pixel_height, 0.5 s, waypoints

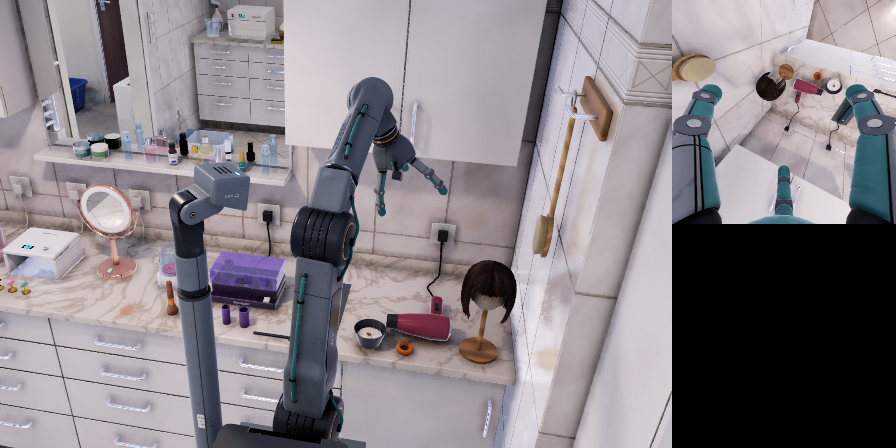R 181 610 1270, 41 88 23, -82 24 52, 142, tips 0 -82 147, 71 41 147, -71 41 147. Camera 1267, 1 49 87, 100 -3 0

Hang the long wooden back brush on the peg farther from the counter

R454169708539541451500i500500500m500500500
